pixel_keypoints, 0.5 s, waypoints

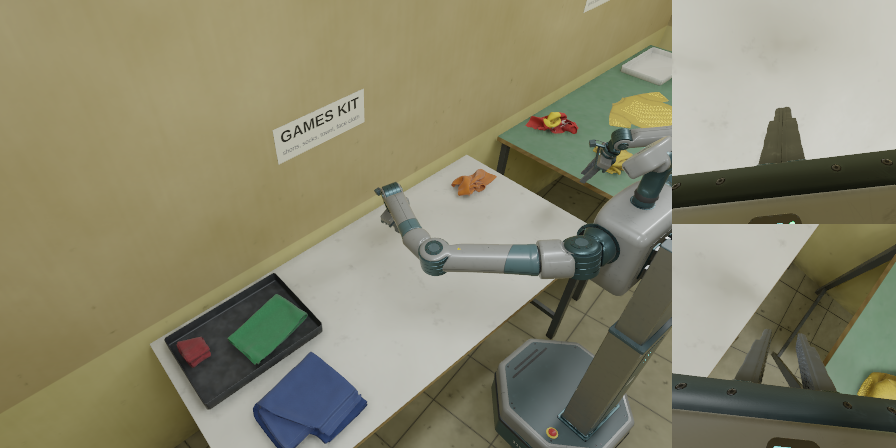R 1102 -211 2213, -16 49 86, 39 -77 51, 38. L 258 21 2065, 19 53 83, 62 -72 31, 0. Base. Camera 1625, -6 -72 -70

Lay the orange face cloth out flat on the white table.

R727382527716419521710401525 L558483500563502501558510499 B500500500
